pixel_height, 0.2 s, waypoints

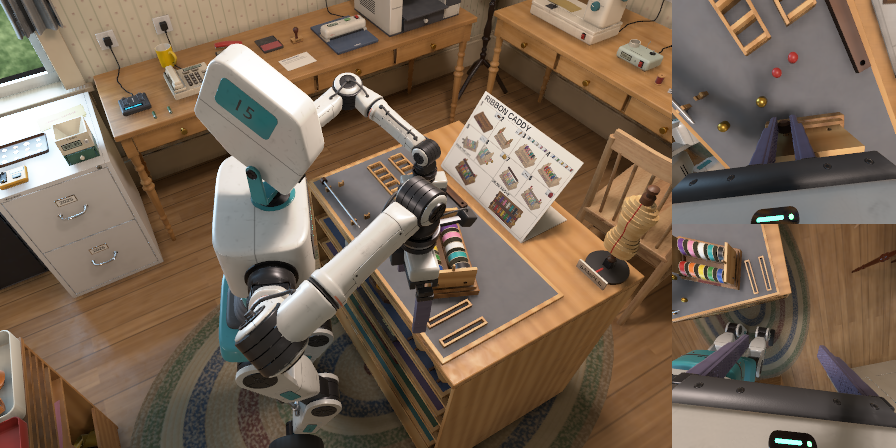R 98 796 515, 0 100 0, 11 0 -99, 128. L 198 1144 1028, 0 100 -1, 100 0 8, 22. Base. Camera 1212, -4 75 66, 100 6 0

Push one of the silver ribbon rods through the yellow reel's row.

L419217070500500500478 B500500500
